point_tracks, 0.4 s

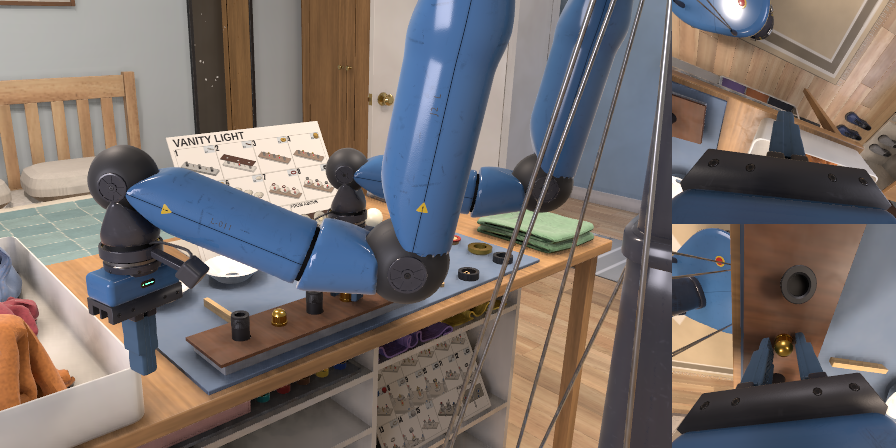R 20 120 1154, 0 95 30, -87 -15 48, 33. L -231 164 761, 0 95 30, -61 24 -75, 0. Base. Camera 1319, 0 -95 -31
0: (346.3, 226.4, 1.117)
1: (358.7, 292.3, 1.141)
2: (333.3, 286.3, 1.166)
10: (132.5, 266.7, 0.724)
11: (134.8, 363.5, 0.753)
12: (148.9, 356.8, 0.768)
base: (0.000, 0.000, 0.000)

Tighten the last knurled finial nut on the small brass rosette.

0: (346.7, 226.2, 1.117)
1: (359.6, 286.9, 1.162)
2: (332.6, 291.1, 1.144)
